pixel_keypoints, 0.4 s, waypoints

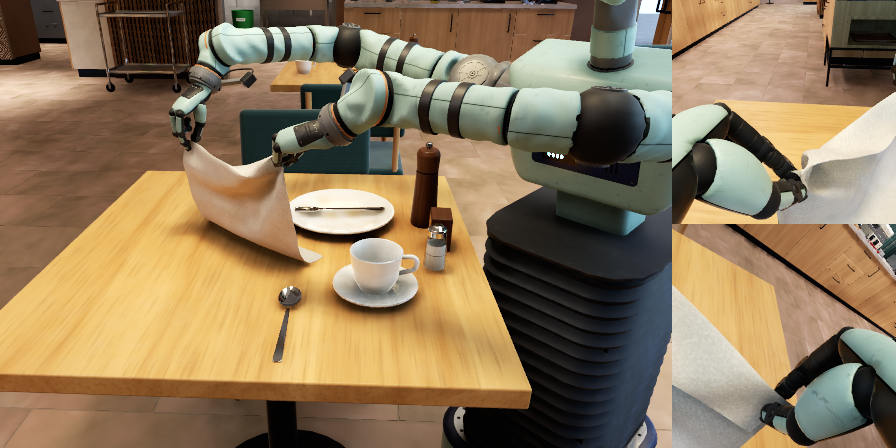R -281 -151 1028, -4 92 38, -65 27 -72, 0, tips 13 35 103, 14 45 104, 5 37 53. L -84 -102 872, -29 39 87, 91 -18 38, 0, tips 12 -35 104, 14 -45 106, 6 -38 54. Camera 492, 0 -90 -43

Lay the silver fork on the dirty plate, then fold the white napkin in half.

R340340506349431505337435501t501511496i502490495m500500500 L452416507441465505429469505t502494498i502508497m500500500
